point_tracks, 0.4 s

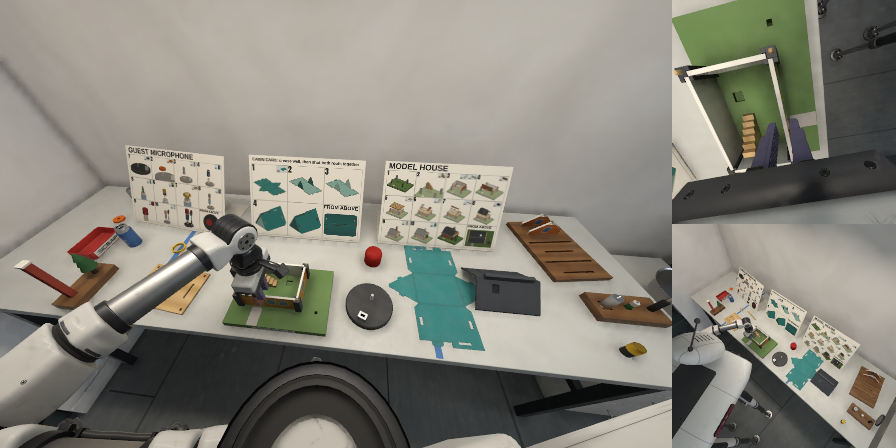R -196 179 597, 1 71 70, -8 70 -71, 17. Base. Camera 651, 0 -71 -70
0: (248.8, 263.9, 0.512)
1: (263.4, 284.0, 0.610)
2: (259.0, 296.7, 0.583)
base: (0.000, 0.000, 0.000)

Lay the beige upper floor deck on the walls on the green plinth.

0: (220.8, 254.1, 0.508)
1: (238.4, 272.9, 0.612)
2: (236.2, 291.8, 0.572)
